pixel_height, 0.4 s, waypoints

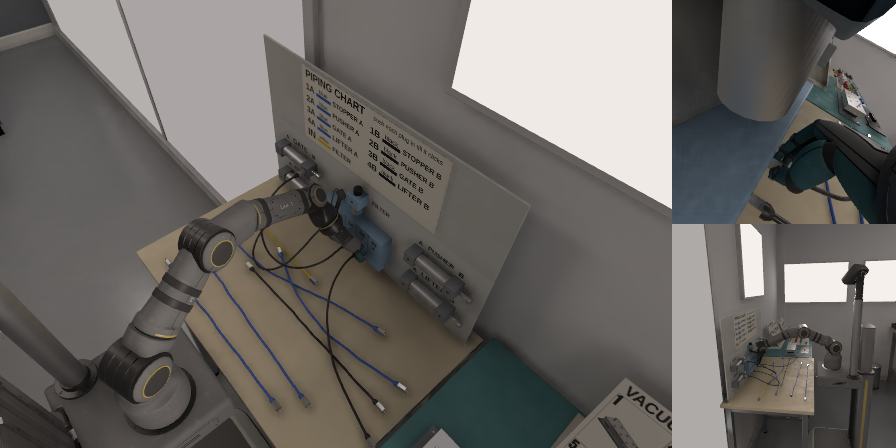R 61 983 752, 21 95 23, 65 4 -76, 7, tips 12 29 104, 17 50 105, 4 49 105. Base. Camera 1058, 0 75 66, 100 -1 0

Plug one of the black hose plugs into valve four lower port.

R354251084500500500505t500497499i499503499m501502500 B500500500
